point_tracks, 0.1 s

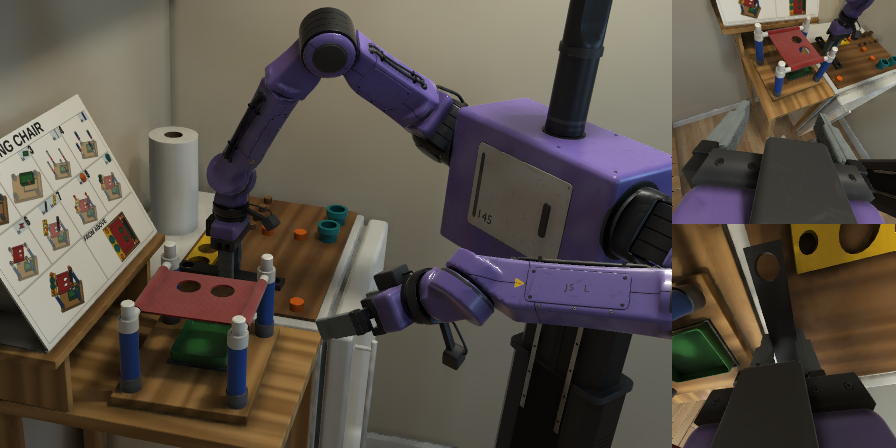R -212 95 1617, -8 90 44, 21 -41 88, 33. L 23 123 1108, -65 23 72, 67 -28 69, 94. Base. Camera 1735, 7 -90 -44
0: (229.9, 216.3, 1.564)
1: (224.3, 276.7, 1.593)
2: (233.0, 264.3, 1.640)
10: (414.9, 298.5, 1.021)
11: (377.8, 298.5, 1.147)
12: (323.4, 328.7, 1.069)
base: (0.000, 0.000, 0.000)

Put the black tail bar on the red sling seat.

0: (231.4, 183.2, 1.530)
1: (228.6, 242.0, 1.573)
2: (232.2, 237.3, 1.592)
10: (415.3, 298.5, 1.021)
11: (378.0, 298.5, 1.147)
12: (323.7, 328.7, 1.069)
